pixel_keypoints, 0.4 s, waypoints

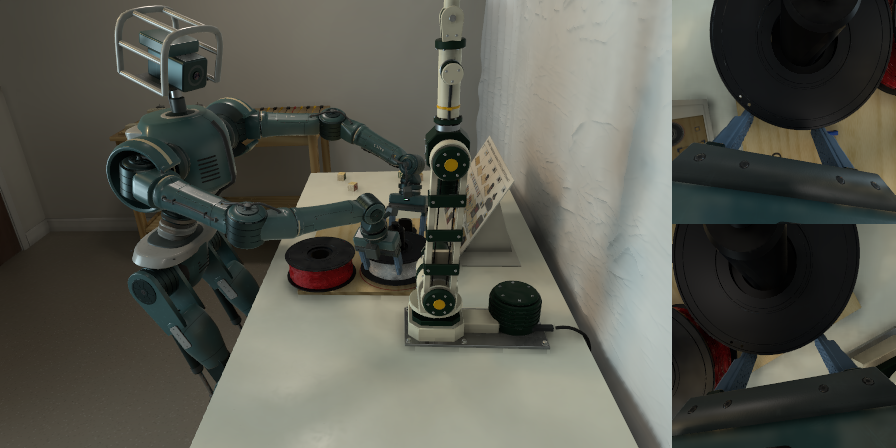R 125 115 1370, 22 73 65, 90 11 -43, 81. L 210 33 1528, -6 99 13, -90 -11 42, 80. Base. Camera 786, -6 -90 -44

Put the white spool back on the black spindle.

R538521505530563504562571507 L572462500554519499583525500 B500500500
